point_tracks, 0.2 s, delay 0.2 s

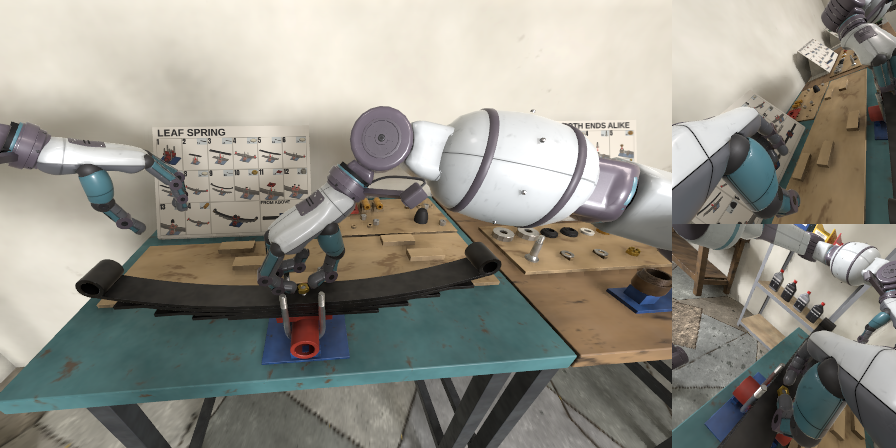R -55 102 418, -7 87 49, -94 11 -33, 6, tips 25 39 133, 27 78 135, 9 55 89. L -335 -21 487, 19 73 65, -69 57 -45, 57, tips 21 -19 153, 30 -97 155, 6 -96 155. Base. Head -4 31. Camera 402, 0 -86 -52
0: (301.3, 221.5, 0.359)
1: (308.9, 284.7, 0.422)
2: (292.8, 287.9, 0.413)
3: (0.025, 0.039, 0.133)
4: (0.027, 0.078, 0.135)
5: (0.009, 0.055, 0.089)
10: (108.7, 153.7, 0.409)
11: (135.9, 223.4, 0.470)
12: (176.6, 200.7, 0.505)
13: (0.021, -0.019, 0.153)
14: (0.030, -0.097, 0.155)
15: (0.006, -0.096, 0.155)
base: (0.000, 0.000, 0.000)
head: (-0.070, 0.542)

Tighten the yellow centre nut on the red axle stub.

0: (301.0, 221.3, 0.358)
1: (307.0, 284.9, 0.421)
2: (294.7, 287.3, 0.414)
3: (0.024, 0.044, 0.133)
4: (0.027, 0.073, 0.135)
5: (0.009, 0.055, 0.092)
10: (108.6, 153.6, 0.408)
11: (136.1, 223.2, 0.470)
12: (176.6, 200.6, 0.504)
